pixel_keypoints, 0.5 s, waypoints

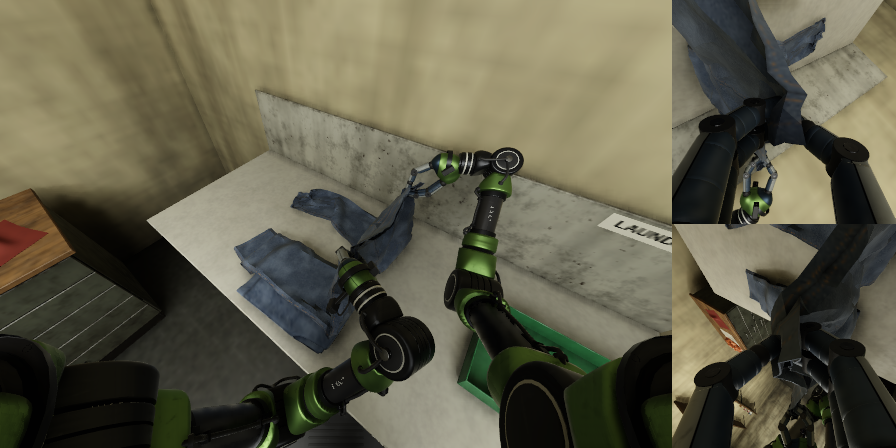R 232 -107 700, -71 45 53, 61 78 15, 0, tips 0 -7 145, 12 5 148, -12 5 147. L 35 79 537, -6 -24 97, -68 -70 -22, 0, tips 0 5 145, 12 -7 147, -12 -7 148. Base. Head 0 49. Camera 803, 0 -66 -75

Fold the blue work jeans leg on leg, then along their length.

R604440568567465562571472562t500526485i500477487m500480489 L516608605510563583516572581t500474484i500523488m500523488 B500500500 E500500
